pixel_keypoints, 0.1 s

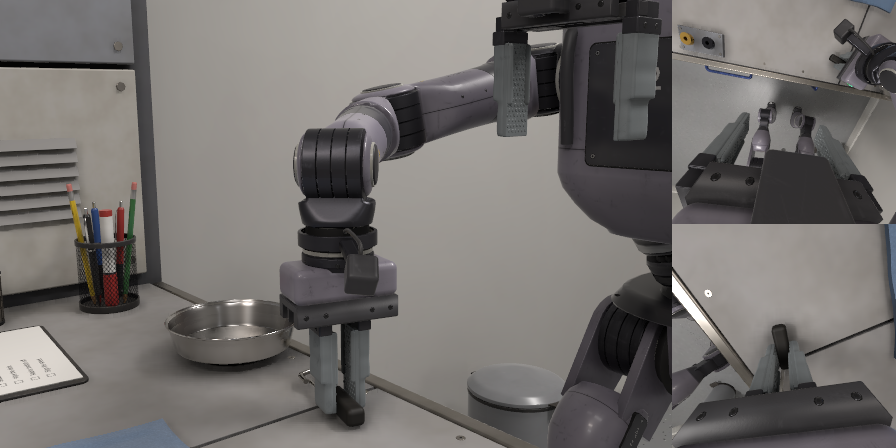R 4 154 645, 2 99 17, -92 8 -37, 17. L 179 -78 549, 1 99 17, -62 -12 78, 94. Camera 278, -1 -99 -17

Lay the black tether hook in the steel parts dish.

R501537497519727495487735498 L735122500
